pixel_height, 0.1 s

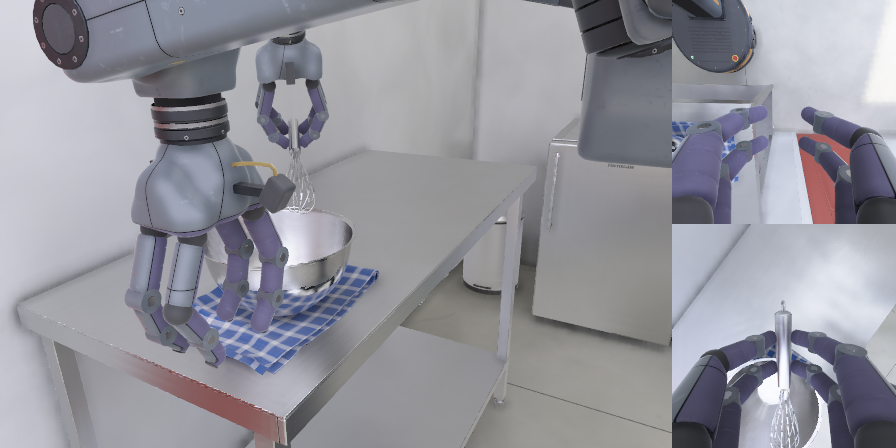R -85 192 984, -3 94 35, 100 -1 10, 15, tips 22 -17 175, 22 17 176, -22 17 176, -22 -17 176. L -119 263 438, 1 100 0, -53 0 -85, 42, tips 22 30 176, 22 -30 176, -22 -30 176, -22 30 176. Camera 453, -1 35 93, 100 4 0

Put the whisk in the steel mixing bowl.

R275141252504499501485t500510496i500485494m500486494r500514494 L219324190500500500501t500500500i500499500m500500500r500500500
